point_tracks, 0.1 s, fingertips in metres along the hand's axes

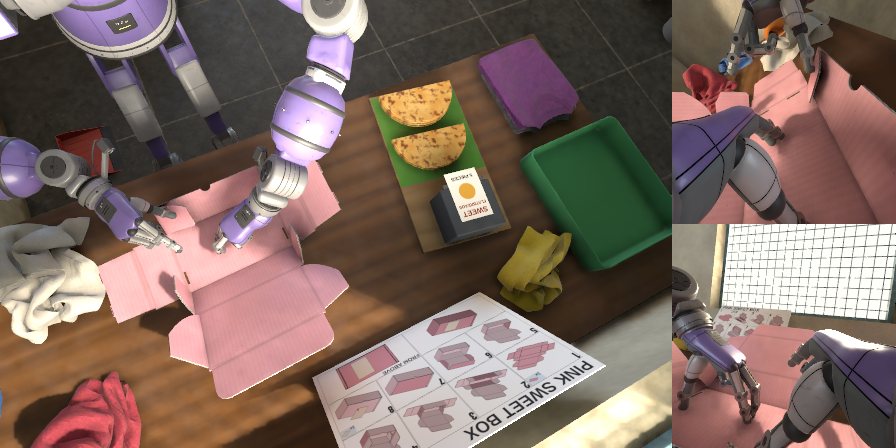R -329 13 758, 66 34 67, 42 57 -71, 69, tips 16 -9 124, 15 105 123, 6 44 74, -10 40 66. L -207 17 840, -10 30 95, 80 -54 25, 96, tips 15 12 122, 23 -106 124, 6 -107 125, -10 -40 66. Base. Camera 843, 8 -27 -96
0: (109.2, 207.7, 0.677)
1: (169.9, 217.4, 0.789)
2: (174.9, 243.0, 0.727)
3 thumb: (0.016, -0.009, 0.124)
4 index: (0.015, 0.105, 0.123)
5 middle: (0.006, 0.044, 0.074)
6 ring: (-0.010, 0.040, 0.066)
10: (234.3, 213.7, 0.726)
11: (264.5, 217.0, 0.855)
12: (219.7, 245.1, 0.826)
13 thumb: (0.015, 0.012, 0.122)
14 index: (0.023, -0.106, 0.124)
15 middle: (0.006, -0.107, 0.125)
16 ring: (-0.010, -0.040, 0.066)
base: (0.000, 0.000, 0.000)

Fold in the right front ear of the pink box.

0: (89.8, 217.6, 0.649)
1: (155.4, 226.5, 0.762)
2: (159.4, 254.4, 0.697)
3 thumb: (0.017, -0.012, 0.123)
4 index: (0.015, 0.106, 0.124)
10: (234.8, 217.3, 0.741)
11: (265.4, 217.9, 0.869)
12: (221.9, 246.4, 0.844)
13 thumb: (0.017, 0.008, 0.123)
15 middle: (0.002, -0.107, 0.127)
16 ring: (-0.009, -0.040, 0.066)
